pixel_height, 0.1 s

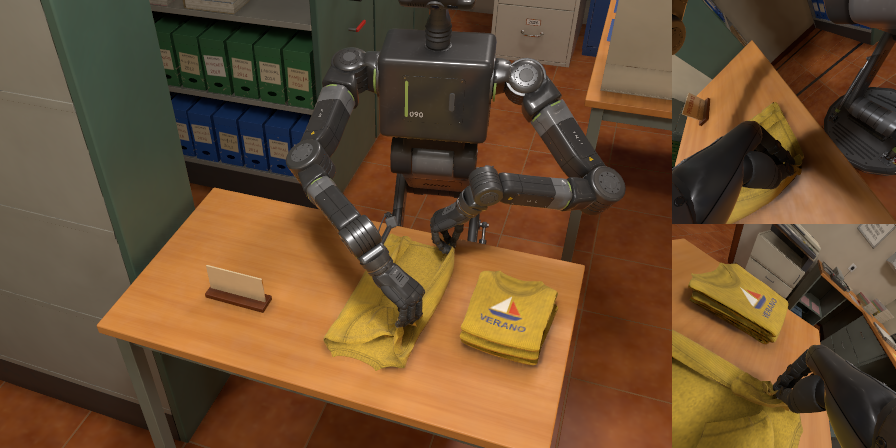R 99 1181 1106, 0 100 0, 84 0 -54, 0, tips 13 43 124, 22 49 125, 5 52 127, -13 47 122, -28 49 109. L 229 1213 1375, 13 99 -5, 92 -14 -38, 0, tips 15 -41 125, 22 -51 126, 3 -50 125, -12 -47 122, -27 -49 110. Base. Camera 1260, -3 64 77, 100 5 0

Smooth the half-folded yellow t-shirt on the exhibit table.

R397313076500487500500t508543472i496476487m500484490r500500500l500501500 L446242046499500496500t507456472i495528485m502510494r500500500l500500500 B500500500
